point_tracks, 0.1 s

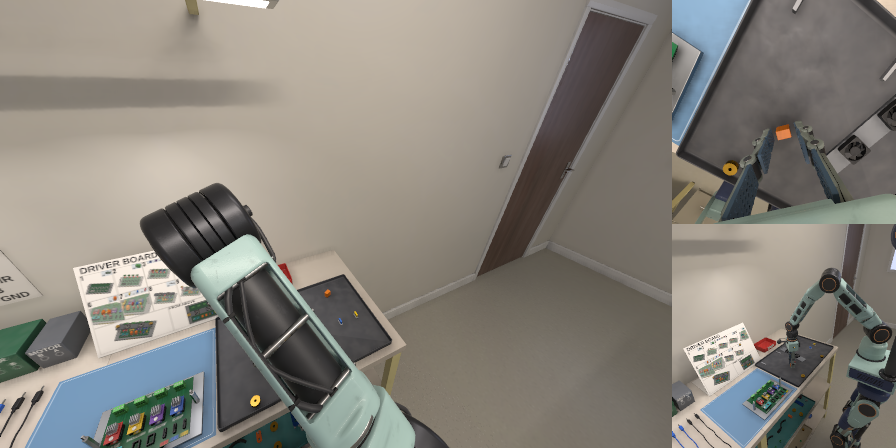R -232 401 704, 0 86 51, 27 -49 83, 38. Base. Camera 741, 0 -86 -51
0: (254.3, 326.8, 0.643)
1: (256.0, 359.9, 0.680)
2: (266.1, 342.1, 0.728)
base: (0.000, 0.000, 0.000)

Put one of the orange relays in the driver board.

0: (254.3, 326.7, 0.643)
1: (259.5, 353.7, 0.696)
2: (263.0, 347.5, 0.712)
